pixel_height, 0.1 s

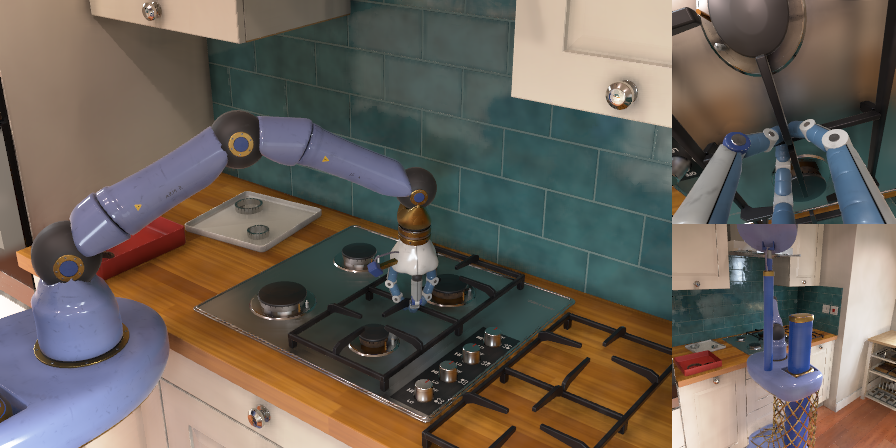R 120 851 1459, -1 100 10, -7 -10 99, 7, tips 0 -6 145, 13 5 146, -13 6 146. Base. Camera 882, -1 42 91, 100 3 0

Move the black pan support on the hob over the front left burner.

R412296048510500500522t500524482i466482471m535482471 B500500500
